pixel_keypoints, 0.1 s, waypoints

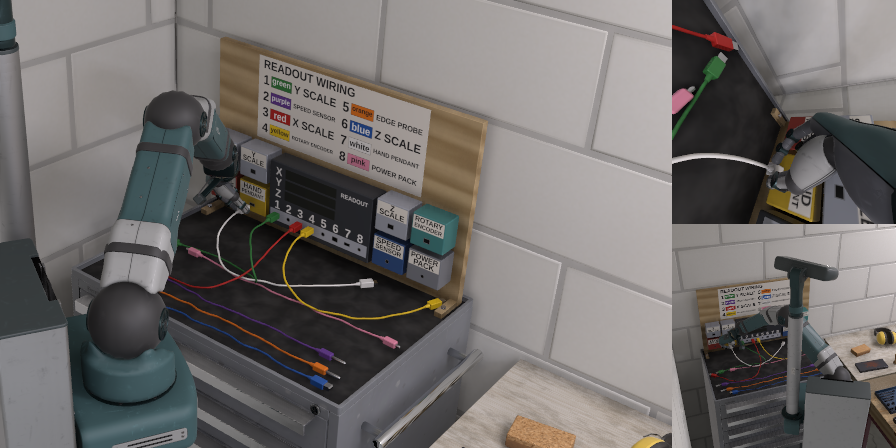R -212 -41 2215, 45 65 62, -53 -37 77, 4, tips 12 24 126, 22 47 118, 5 40 64. Base. Camera 1118, 6 -87 -48

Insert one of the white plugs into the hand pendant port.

R374414499405472501401467498t506518497i497490493m500500501 B500500500
